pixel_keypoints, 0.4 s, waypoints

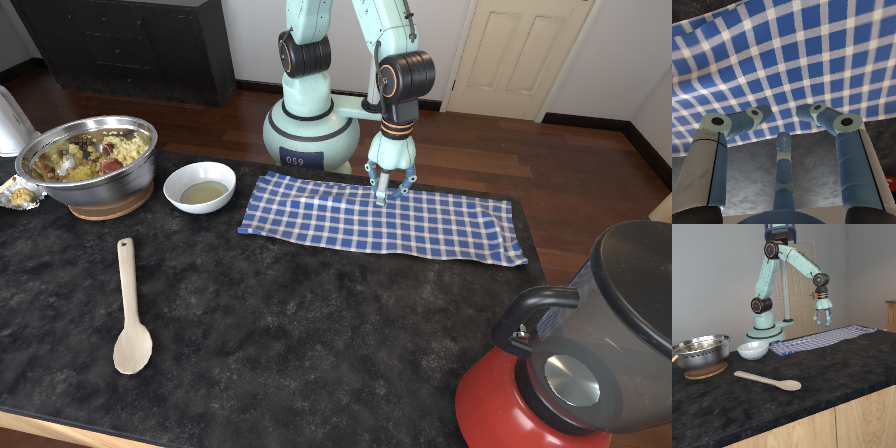R 109 -67 734, -2 71 71, 63 56 -54, 32, tips 0 -24 147, 21 12 147, -21 12 147. Camera 570, 3 -69 -72

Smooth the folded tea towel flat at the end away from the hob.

R491356562486417555495433558t500500500i500500500m500500500
